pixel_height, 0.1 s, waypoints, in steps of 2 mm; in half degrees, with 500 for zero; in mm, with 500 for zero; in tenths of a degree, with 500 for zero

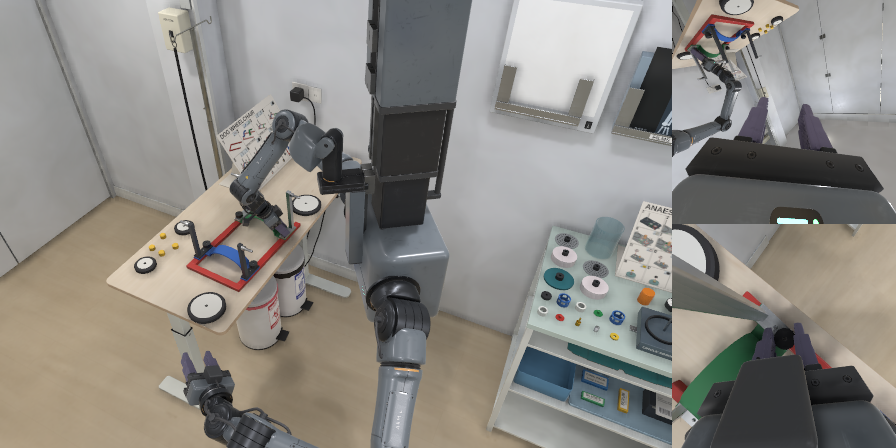R -210 1292 1445, 46 87 18, 38 -1 -93, 29. L -334 1008 671, -50 16 85, -80 -45 -39, 44. Base. Camera 2228, 0 66 75, 100 1 0

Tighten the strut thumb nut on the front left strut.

R283229468500556500508 L196358610500500500500 B500500499
